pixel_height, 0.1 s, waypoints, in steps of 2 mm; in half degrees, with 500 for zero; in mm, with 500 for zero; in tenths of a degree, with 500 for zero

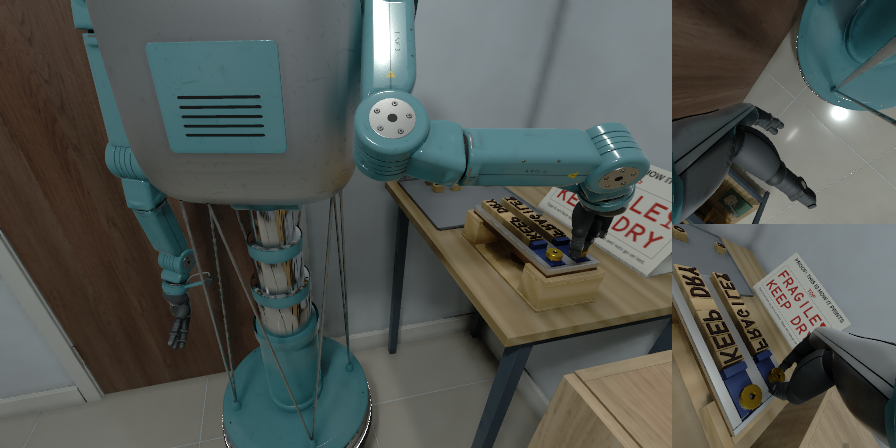R 417 366 497, 0 100 0, 81 0 59, 9, tips 14 30 124, 15 63 125, 7 45 63. L -435 726 611, -4 57 -82, 25 -79 -56, 96, tips 15 12 123, 21 -106 124, 4 -106 125. Base. Camera 1268, -1 52 85, 100 3 0

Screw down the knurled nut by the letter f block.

R578247451500500500491t500499500i500501500m500500500 L175342271500500500500t500500500 B500500500
